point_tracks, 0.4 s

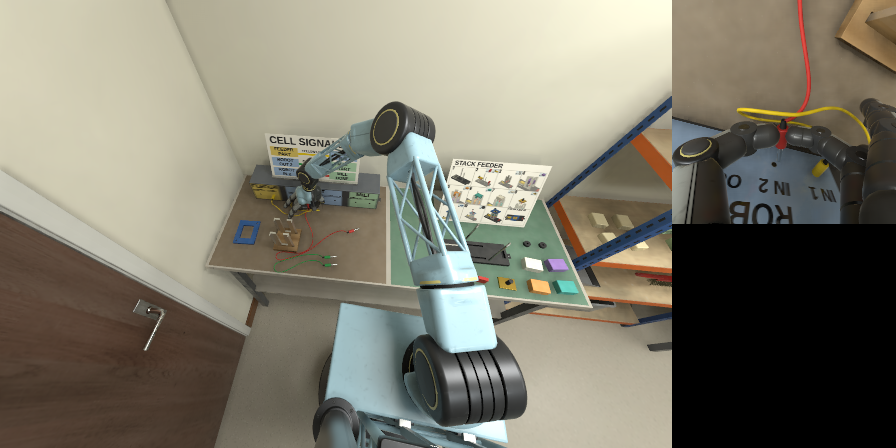R -138 -80 1200, -12 46 88, -96 17 -22, 5, tips 0 -17 157, 30 95 176, 0 11 159, -30 105 172. Camera 1009, 0 -55 -84
0: (307.7, 193.1, 1.094)
1: (309.6, 206.4, 1.203)
2: (304.6, 207.2, 1.197)
3: (0.000, -0.017, 0.157)
4: (0.030, 0.095, 0.176)
5: (0.000, 0.011, 0.159)
6: (-0.030, 0.105, 0.172)

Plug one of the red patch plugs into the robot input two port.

0: (307.2, 194.3, 1.099)
1: (307.1, 207.4, 1.207)
2: (303.1, 207.1, 1.203)
3: (0.000, 0.001, 0.146)
4: (0.030, 0.095, 0.177)
5: (0.000, -0.017, 0.140)
6: (-0.030, 0.100, 0.174)
